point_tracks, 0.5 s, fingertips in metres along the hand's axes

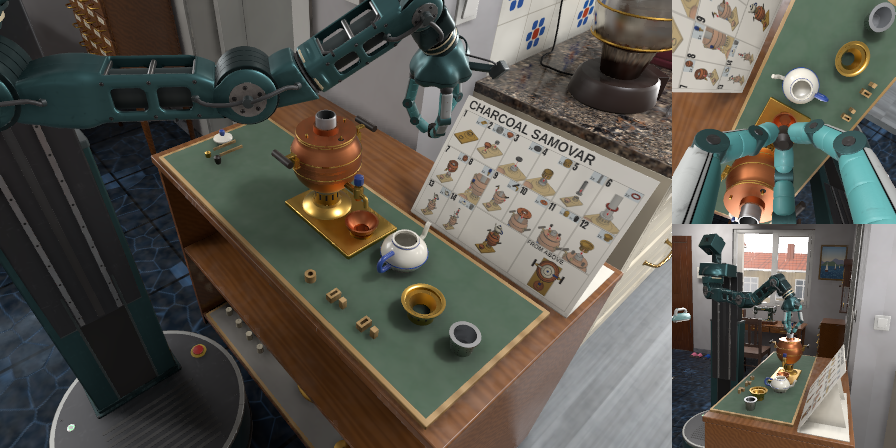R 172 -173 859, 4 72 69, -78 45 -43, 11, tips 0 -14 151, 12 7 151, -12 7 151. Base. Camera 778, 0 -74 -67
0: (440.0, 60.7, 0.776)
1: (438.4, 122.0, 0.866)
2: (426.1, 128.5, 0.852)
3 thumb: (0.000, -0.014, 0.151)
4 index: (0.012, 0.007, 0.151)
5 middle: (-0.012, 0.007, 0.151)
base: (0.000, 0.000, 0.000)

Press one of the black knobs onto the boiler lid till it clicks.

0: (433.6, 54.5, 0.781)
1: (436.7, 114.7, 0.874)
2: (417.5, 124.6, 0.853)
3 thumb: (0.000, 0.015, 0.131)
4 index: (-0.023, -0.013, 0.120)
5 middle: (0.023, -0.015, 0.118)
base: (-0.138, 0.000, 0.000)
